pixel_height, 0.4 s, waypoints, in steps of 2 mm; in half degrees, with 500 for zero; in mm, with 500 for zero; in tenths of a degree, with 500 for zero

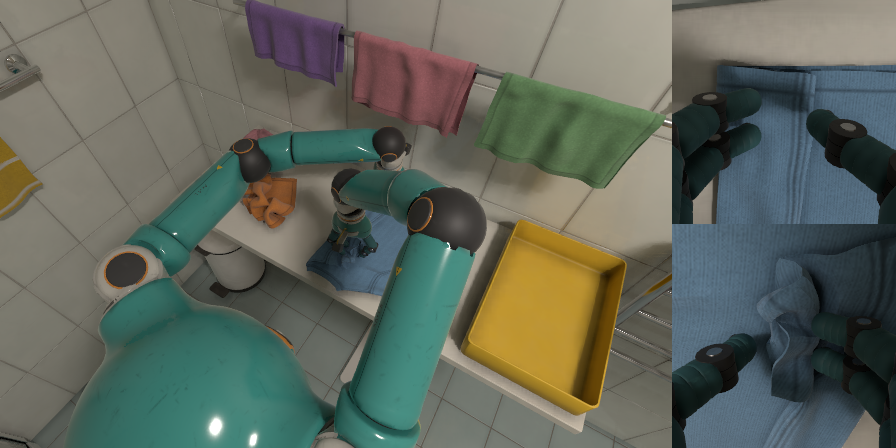R 24 777 517, 4 100 4, -92 2 39, 32, tips 0 -25 145, 12 24 147, -12 24 147. L 131 760 688, 14 95 28, 77 7 -64, 26, tips 0 22 146, 12 -21 147, -12 -21 147. Base. Camera 1667, -2 79 61, 100 2 0

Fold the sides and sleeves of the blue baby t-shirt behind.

R362252447496498493502t500499500i500500500m500502500 L389187456494500489501t500501500i500500500m500499500 B500499500
